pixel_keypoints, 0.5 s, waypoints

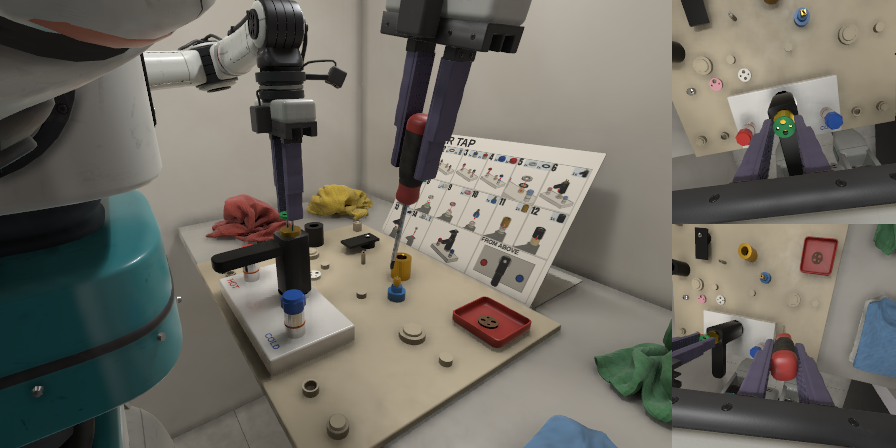R 87 -69 391, -9 85 52, 52 49 -70, 29. L -74 -25 566, 2 93 36, 48 31 -82, 30. Base. Camera 382, -2 -93 -36

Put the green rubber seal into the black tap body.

R604225500571400475583410526 L449364502459484506449473497 B500500500
